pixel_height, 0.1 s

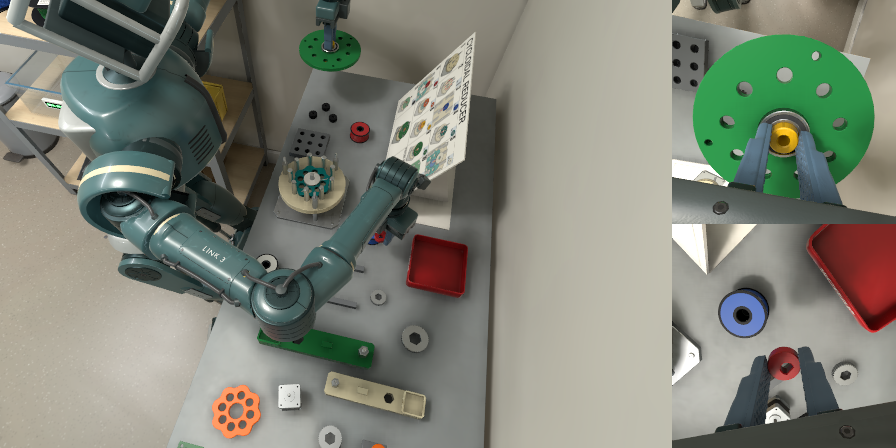R 125 783 435, -1 100 0, 77 1 -64, 27. L 6 679 958, 0 100 -1, 25 1 97, 23. Base. Camera 883, 3 86 51, 100 -3 0

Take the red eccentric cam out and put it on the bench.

R385248063500495500492 L329040206500500500491 B500500500
